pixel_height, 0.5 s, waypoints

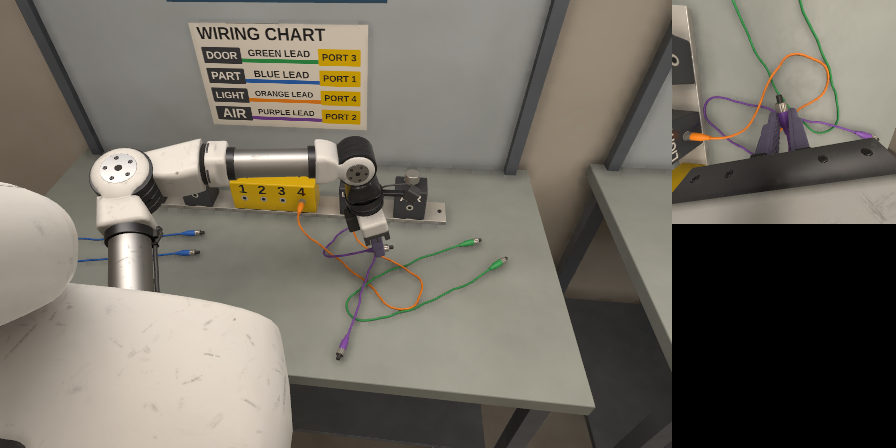R 61 663 614, 20 98 3, 17 -1 -98, 13. Base. Camera 762, -2 70 72, 100 3 0

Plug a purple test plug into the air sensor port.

R404220091501393500487 B500500500
